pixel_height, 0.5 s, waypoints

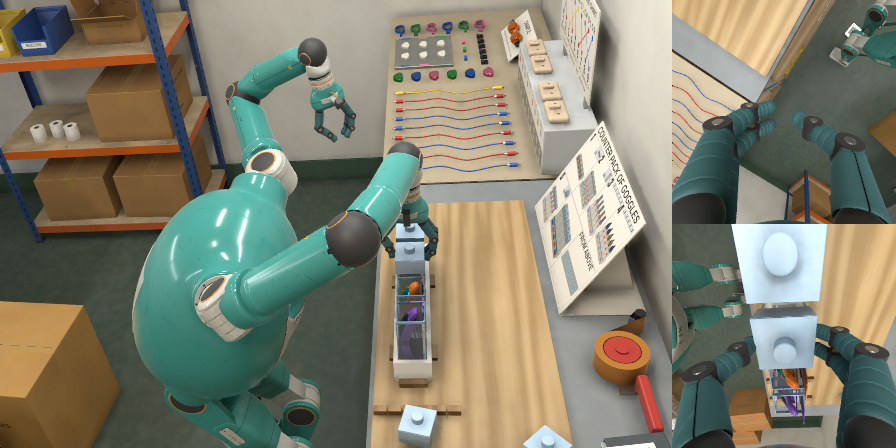R 54 1014 1213, 0 100 -3, 100 0 -9, 57, tips 0 -36 145, 12 38 146, -12 38 146. L -92 952 1641, 18 98 -1, -89 16 -42, 16, tips 0 17 145, 12 -16 146, -12 -16 147. Base. Camera 1220, -6 60 79, 99 11 0

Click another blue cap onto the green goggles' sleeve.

R408248215500500501485t500533489i500472493m500472493 L338133269500500500499t500500500i500501500m500500500 B500500500
